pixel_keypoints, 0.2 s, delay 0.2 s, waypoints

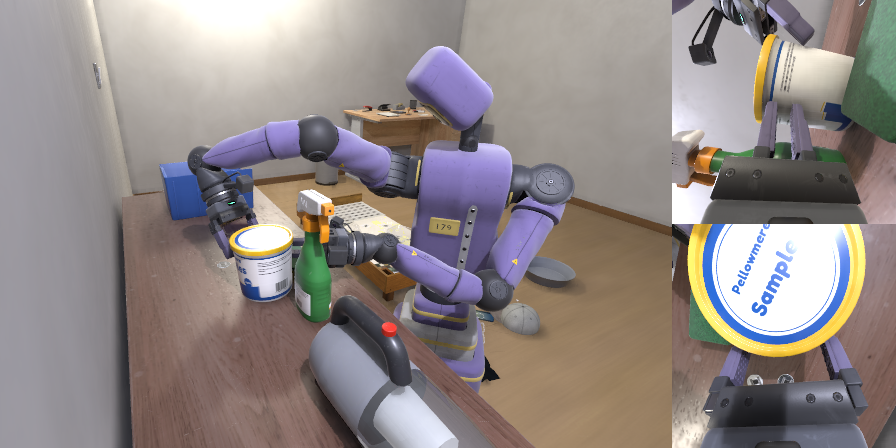R -179 41 723, 42 91 3, -58 30 -76, 68. L -73 46 711, -97 -2 -24, -11 92 38, 14. Camera 413, 3 -92 -40

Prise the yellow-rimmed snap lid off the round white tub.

R383447500426519498393541503 L519534499459550501460517495
